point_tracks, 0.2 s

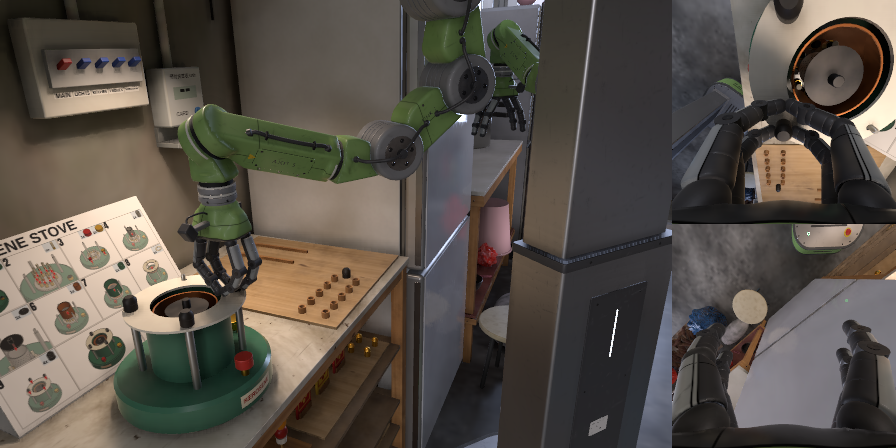R 480 -279 1432, 4 94 33, -91 17 -37, 126, tips 18 -74 147, 18 74 147, -18 74 147, -18 -74 147. L -181 104 821, 4 94 33, -90 -11 42, 0, tips 19 7 143, 18 -5 142, -18 -16 146, -18 15 146. Base. Camera 542, -4 -94 -33
0: (500.6, 86.0, 1.393)
1: (516.9, 125.9, 1.460)
2: (477.9, 130.7, 1.405)
3: (0.018, -0.074, 0.147)
4: (0.018, 0.074, 0.147)
5: (-0.018, 0.074, 0.147)
6: (-0.018, -0.074, 0.147)
10: (219.7, 217.0, 0.782)
11: (223.2, 283.4, 0.825)
12: (232.7, 285.4, 0.817)
13: (0.019, 0.007, 0.143)
14: (0.018, -0.005, 0.142)
15: (-0.018, -0.016, 0.146)
16: (-0.018, 0.015, 0.146)
base: (0.000, 0.000, 0.000)

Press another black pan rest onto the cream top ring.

0: (500.5, 86.0, 1.393)
1: (516.8, 125.8, 1.459)
2: (477.9, 130.7, 1.405)
10: (220.1, 217.9, 0.783)
11: (223.6, 284.2, 0.826)
12: (233.1, 286.1, 0.818)
13: (0.019, 0.004, 0.141)
14: (0.018, 0.000, 0.140)
15: (-0.018, 0.002, 0.138)
16: (-0.018, -0.001, 0.139)
